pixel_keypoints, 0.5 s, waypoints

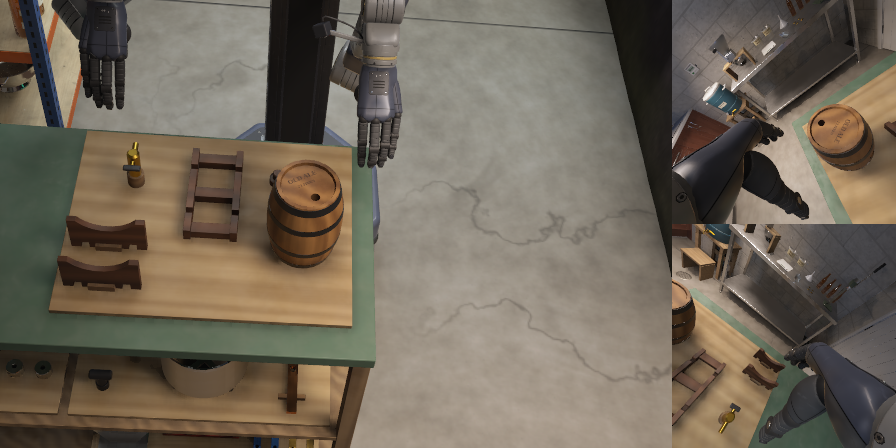R -373 -253 1630, -9 59 81, 3 81 -59, 96, tips 15 -12 123, 21 106 124, 4 106 125, -13 107 122, -28 104 102. L 49 -158 1689, -9 59 81, -3 -81 59, 96, tips 15 12 123, 21 -106 124, 4 -106 125, -13 -107 122, -28 -104 102. Base. Camera 1543, 9 -59 -80

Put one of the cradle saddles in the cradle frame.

R272251508282300501277351514t500523501i500477501m500477500r500477500l501484507 L534297500525332500528405500 B500500500
